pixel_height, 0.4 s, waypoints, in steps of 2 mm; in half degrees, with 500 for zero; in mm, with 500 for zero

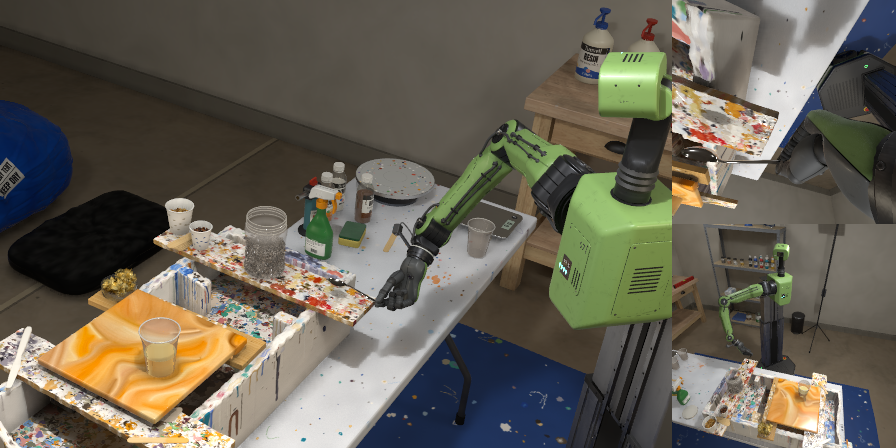R 198 1237 1720, -66 3 -75, 16 98 -10, 0, tips 14 41 124, 17 51 125, 6 45 63, -10 42 56. Camera 1473, 4 52 86, 100 -8 0

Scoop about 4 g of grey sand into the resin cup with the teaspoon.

R379296126499487500501t505532483i507468480m500500500r500500500
